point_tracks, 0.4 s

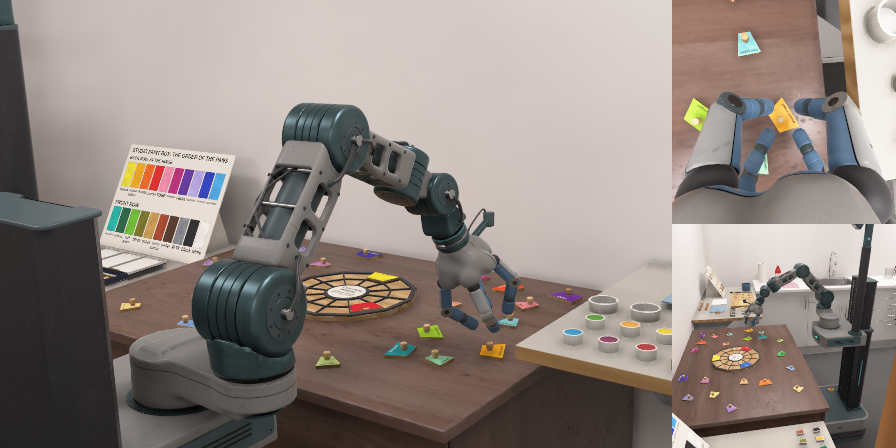R 265 155 1711, 43 78 45, 6 47 -88, 43, tips 0 -31 158, 31 0 158, 0 31 157, -32 0 158. Base. Camera 1508, -5 -97 -25
0: (461.8, 259.5, 1.657)
1: (484.1, 302.3, 1.739)
2: (491.5, 322.5, 1.683)
3: (0.000, -0.031, 0.158)
4: (0.031, 0.000, 0.158)
5: (0.000, 0.031, 0.157)
6: (-0.032, 0.000, 0.158)
base: (0.000, 0.000, 0.000)

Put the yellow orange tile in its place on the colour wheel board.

0: (452.4, 277.8, 1.654)
1: (487.1, 307.0, 1.738)
2: (488.9, 333.5, 1.691)
